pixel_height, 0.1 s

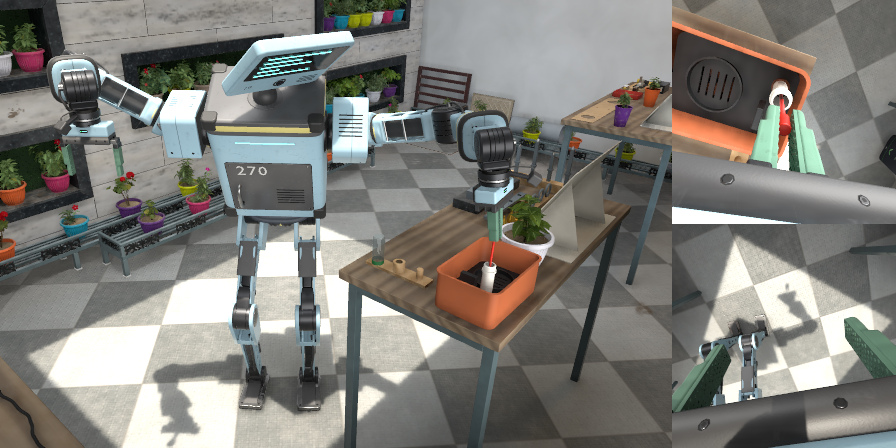R -590 501 1299, 0 100 0, -100 0 2, 110. L 369 572 1117, 14 99 -9, -58 0 -81, 11. Base. Camera 807, 1 44 90, 100 -1 0

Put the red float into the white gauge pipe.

R095169306 L492248196500500500489 B500500500
